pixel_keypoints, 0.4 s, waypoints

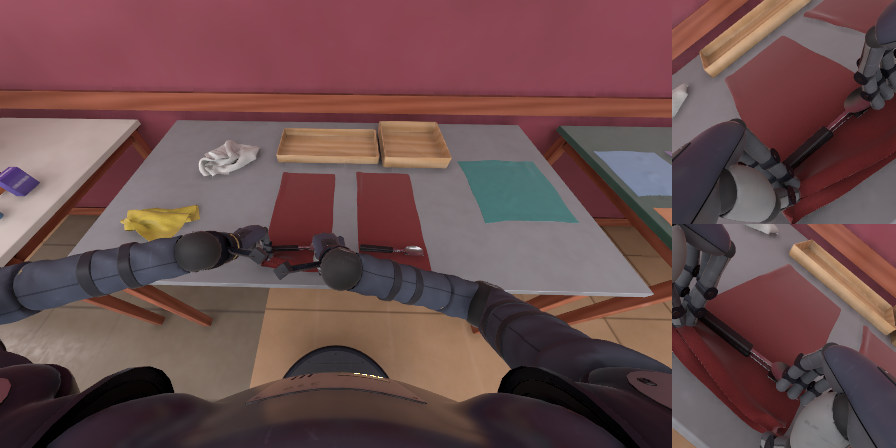R -43 99 604, -11 55 83, -15 -83 53, 42, tips 15 18 124, 21 76 125, 4 76 125, -13 76 122, -28 78 109. L -186 83 613, 13 60 79, -19 80 -57, 0, tips 15 -40 125, 21 -49 125, 4 -49 126, -13 -47 122, -27 -49 109. Base. Head 0 54. Camera 584, 0 -58 -81

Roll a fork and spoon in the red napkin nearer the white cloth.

R486523516485574510482539516t500500500i500500500m500500499r500500500l500500500 L412506501430549501433539501t501489496i500505498m500505498r500500500l499499500 B500500501
